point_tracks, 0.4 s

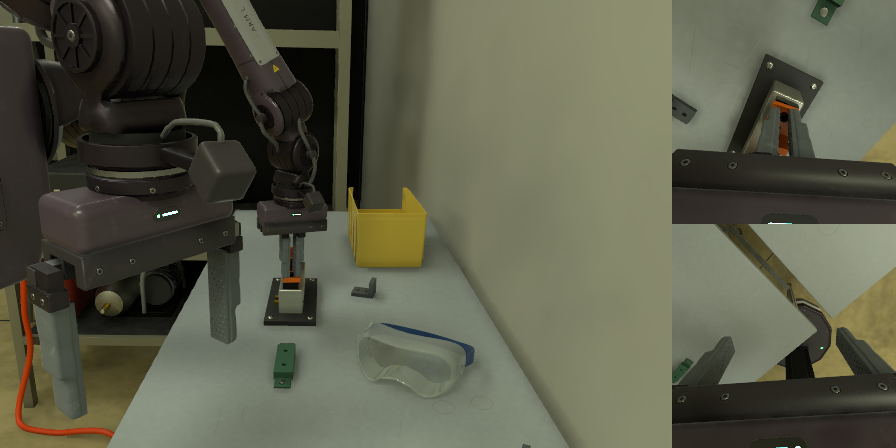R -124 91 392, -3 95 30, -62 22 -75, 110. L -78 79 990, -4 95 29, -93 7 -36, 9. Base. Camera 460, 2 -95 -30
0: (141.4, 184.7, 0.356)
1: (226.7, 321.7, 0.440)
2: (61.7, 396.9, 0.343)
10: (291.4, 201.8, 0.954)
11: (282.2, 269.3, 0.985)
12: (298.1, 267.6, 0.995)
base: (0.000, 0.000, 0.000)

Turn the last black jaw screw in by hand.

0: (140.9, 184.3, 0.356)
1: (226.6, 321.2, 0.441)
2: (61.7, 396.5, 0.343)
10: (290.8, 201.7, 0.954)
11: (282.4, 268.6, 0.987)
12: (297.2, 267.9, 0.993)
